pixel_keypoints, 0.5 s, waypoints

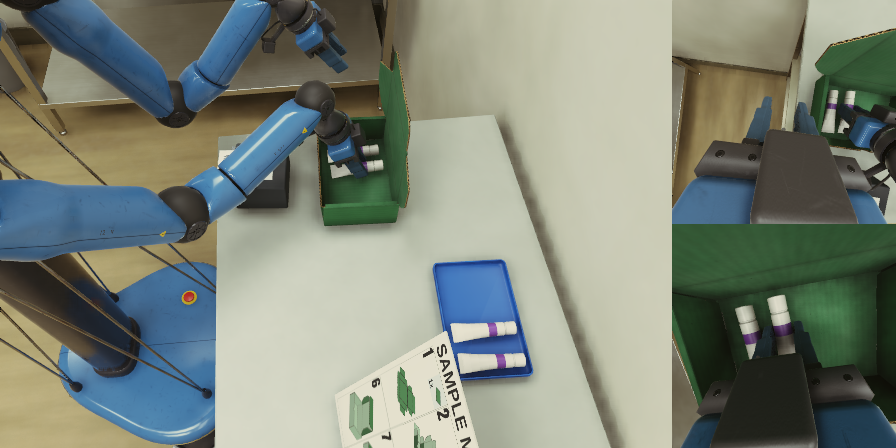R 52 -128 1156, 40 45 80, 8 85 -52, 28. L 7 -353 1127, 57 36 73, 7 87 -48, 34. Base. Camera 1827, 0 -52 -86

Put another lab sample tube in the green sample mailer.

R498334437520370447523405438 L468198500 B500500500
